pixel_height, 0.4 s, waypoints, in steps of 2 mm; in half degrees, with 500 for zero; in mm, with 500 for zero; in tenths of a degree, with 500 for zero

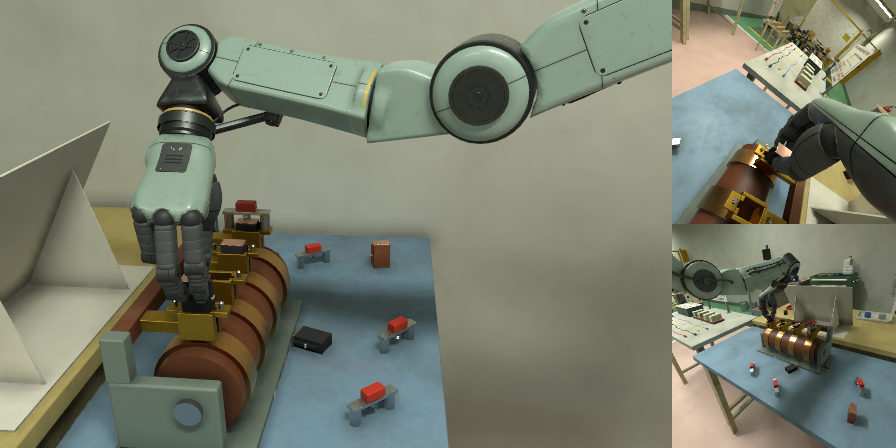R -165 324 615, -2 100 -2, -9 -2 -100, 15, tips 19 39 149, 31 73 150, 8 73 150, -14 51 68. Base. Camera 1332, 0 38 92, 100 1 0

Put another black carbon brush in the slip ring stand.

R195287499500500501486t500516495i499493498m499491497r500499500 B500500500
